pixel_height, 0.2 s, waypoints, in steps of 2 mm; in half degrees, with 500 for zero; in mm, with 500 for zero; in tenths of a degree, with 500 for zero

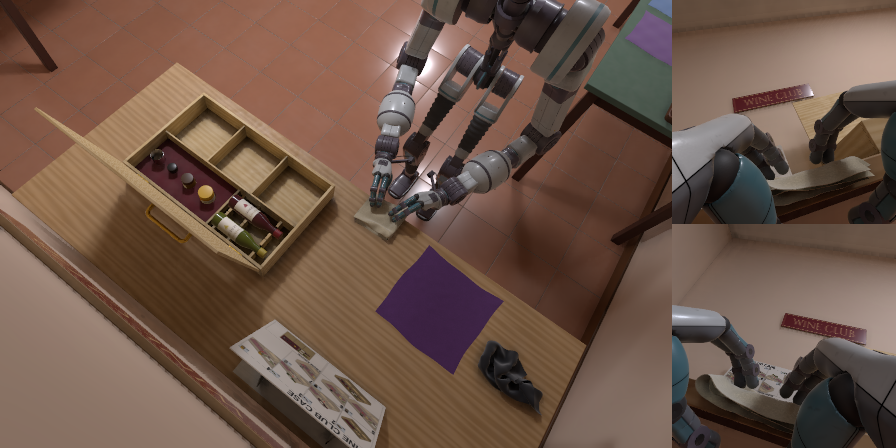R 264 1391 697, -15 43 -89, -28 -88 -37, 67, tips 21 14 153, 30 102 155, 6 102 155. L 324 1391 650, -82 43 -38, 29 88 38, 68, tips 21 -14 153, 30 -102 154, 6 -103 154. Base. Camera 2197, 7 91 40, 100 -8 0

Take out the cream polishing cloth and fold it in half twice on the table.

R377202401500500500501t500500500i500500500m500500500 L395214402500500500501t500500500i500500500m500500500
